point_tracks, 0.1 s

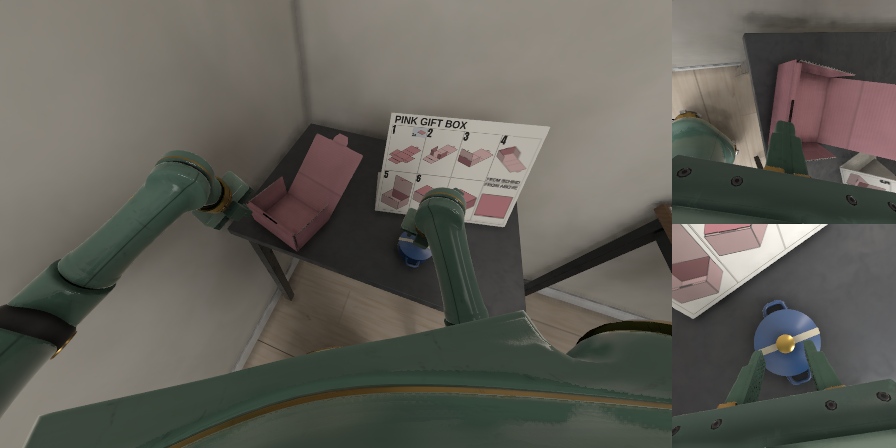R 228 35 602, 19 26 95, 86 42 -29, 47. L -222 -31 552, 7 17 98, 64 -77 9, 0. Base. Camera 1461, 0 -57 -82
0: (428.9, 224.7, 0.489)
1: (407.7, 230.7, 0.612)
2: (432.0, 241.5, 0.593)
10: (216.0, 196.7, 0.434)
11: (247.6, 207.4, 0.553)
12: (242.1, 213.6, 0.551)
base: (0.000, 0.000, 0.000)

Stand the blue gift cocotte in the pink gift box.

0: (427.8, 226.5, 0.501)
1: (407.6, 232.1, 0.624)
2: (430.3, 242.3, 0.605)
10: (216.1, 196.6, 0.434)
11: (247.7, 207.3, 0.553)
12: (242.0, 213.7, 0.551)
